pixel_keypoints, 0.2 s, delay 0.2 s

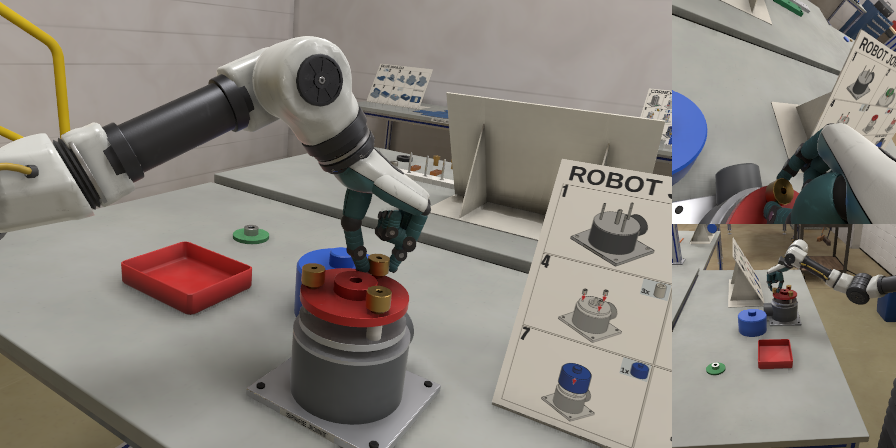R 48 42 605, -8 93 35, 94 -4 33, 10, tips 16 29 124, 15 64 125, 7 45 63, -10 42 56, -22 42 51. Base. Camera 387, 8 -94 -33

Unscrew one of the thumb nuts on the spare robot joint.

R554399500526557498557553502t500495500i500505500m500499502r500499502l500500500 B500500500
